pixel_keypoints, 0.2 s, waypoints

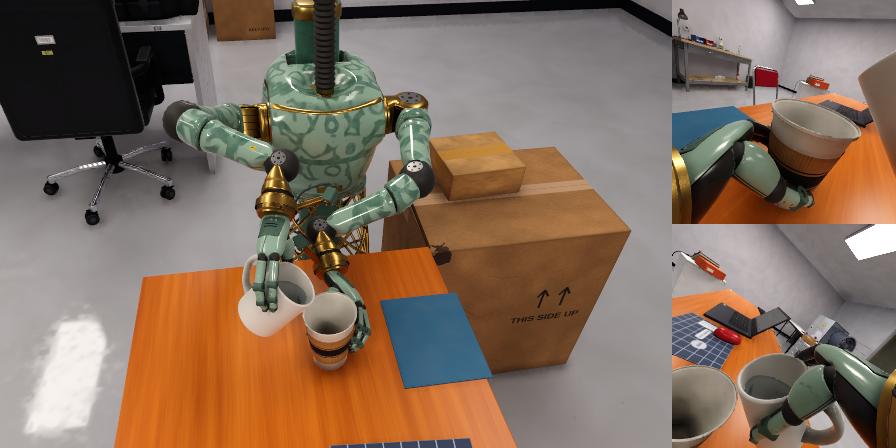R -83 103 778, 9 96 27, -27 28 -92, 73, tips 12 -7 104, 17 80 106, 3 78 106. L -6 190 864, -37 89 -29, -91 -27 32, 62, tips 13 -2 105, 18 -76 105, 3 -76 105. Camera 740, 1 -77 -64

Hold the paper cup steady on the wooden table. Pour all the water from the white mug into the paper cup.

R450482497455584490439613505t501528502i500479501m500493500 L521570500478657497514678503t500497500i500503500m500500500
